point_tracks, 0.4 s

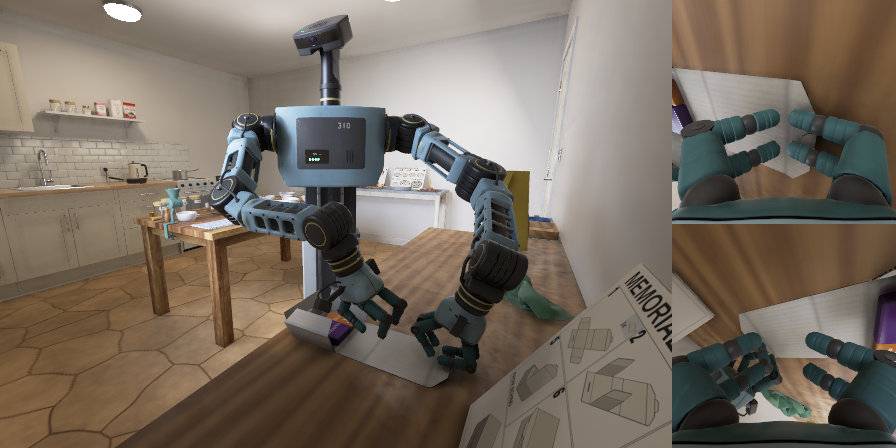R 83 197 557, 44 88 17, -55 11 83, 38, tips 19 -27 112, 19 27 112, -19 27 112, -19 -27 112. L 189 255 579, -33 86 40, 79 48 -38, 7, tips 19 11 109, 19 -11 109, -19 -11 109, -19 11 108. Base. Camera 377, 0 -98 -21
0: (352.1, 274.3, 0.536)
1: (391.3, 332.4, 0.533)
2: (370.0, 326.8, 0.581)
3: (0.019, -0.027, 0.112)
4: (0.019, 0.027, 0.112)
5: (-0.019, 0.027, 0.112)
6: (-0.019, -0.027, 0.112)
10: (464.9, 309.4, 0.532)
11: (439.9, 360.4, 0.574)
12: (427.3, 351.4, 0.584)
13: (0.019, 0.011, 0.109)
14: (0.019, -0.011, 0.109)
15: (-0.019, -0.011, 0.109)
16: (-0.019, 0.011, 0.108)
base: (0.000, 0.000, 0.000)

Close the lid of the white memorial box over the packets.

0: (366.3, 308.1, 0.533)
1: (406.9, 367.1, 0.527)
2: (384.8, 358.5, 0.576)
3: (0.019, -0.028, 0.112)
5: (-0.019, 0.028, 0.112)
10: (461.8, 300.7, 0.530)
11: (441.9, 354.2, 0.571)
12: (428.6, 346.0, 0.582)
13: (0.019, 0.012, 0.109)
15: (-0.019, -0.012, 0.109)
16: (-0.019, 0.012, 0.109)
